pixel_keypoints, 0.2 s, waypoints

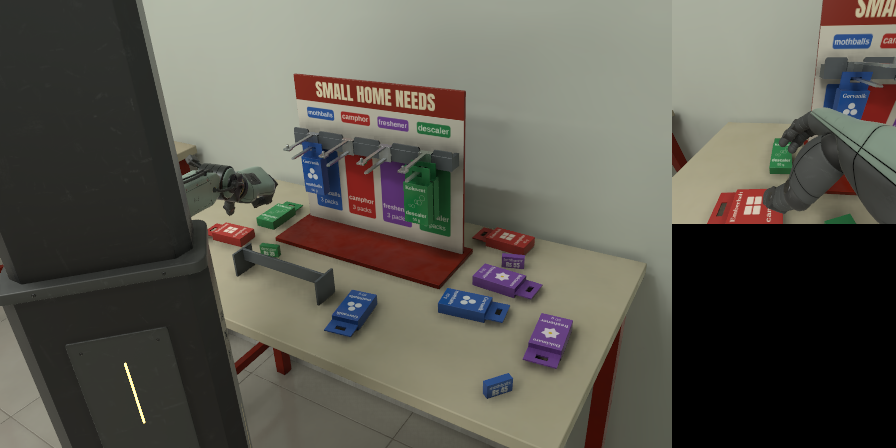R -223 -57 1526, -24 46 86, 73 -49 47, 71, tips 20 11 149, 31 101 150, 8 101 150, -13 49 80. Base. Camera 1522, -9 -88 -47

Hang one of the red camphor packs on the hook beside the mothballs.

R409420508391480500420451507t500500500i500500500m500499500r500500500 B500500500
